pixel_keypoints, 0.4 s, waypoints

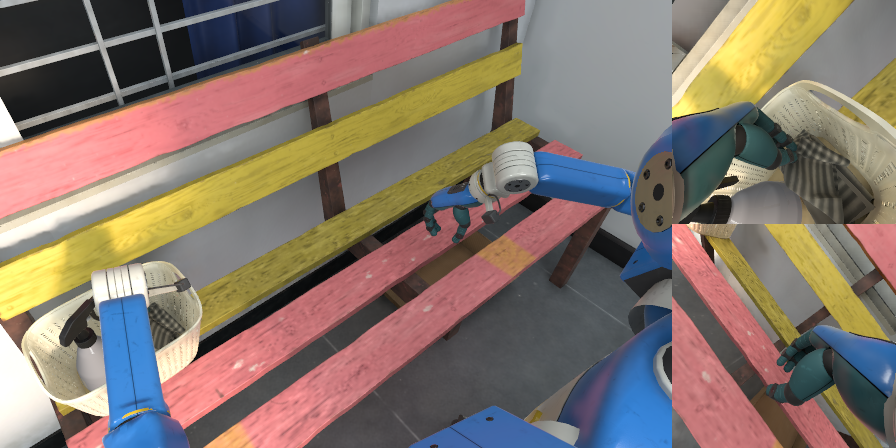R 229 19 993, 6 74 67, -80 -36 48, 32, tips 15 23 125, 21 70 125, 4 70 125. L -369 166 904, -2 70 71, 58 59 -57, 0, tips 15 -38 125, 22 -50 126, 4 -49 124. Base. Camera 866, 2 -70 -71

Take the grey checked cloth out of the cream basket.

R619455504618522517591514499t500500499i500500500m500500500 L277497370t501487496i498508497m500501500 B500500500
